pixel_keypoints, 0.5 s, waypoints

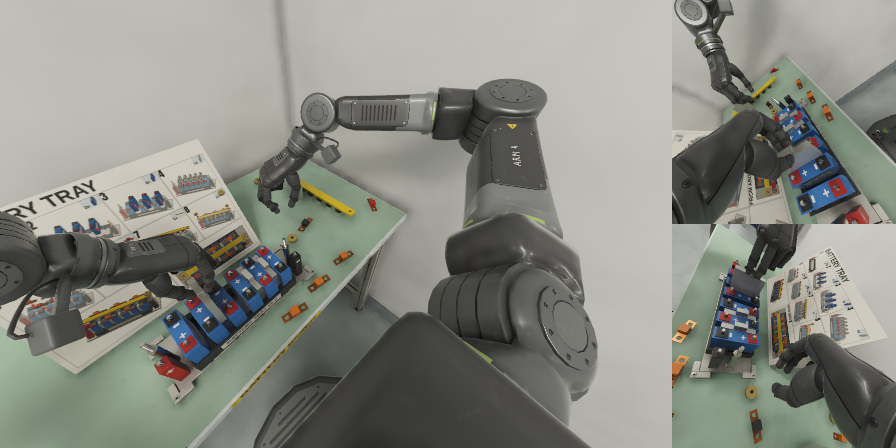R -127 -47 546, -5 67 74, -93 25 -28, 22, tips 15 28 125, 23 65 126, 6 65 125, -10 40 66, -21 39 59. L -240 111 389, -3 67 74, -66 54 -52, 7, tips 15 -36 124, 23 -58 125, 5 -58 125, -10 -43 56, -22 -41 51. Base. Head -42 45. Camera 531, 4 -67 -74

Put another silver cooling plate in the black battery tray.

R439405500453468498439473502t500500500i500500500m500500500r500500500l500500500 L331542602362609572373598561t501481493i499510496m500509496r500500500l501501501 B500500500 E501500
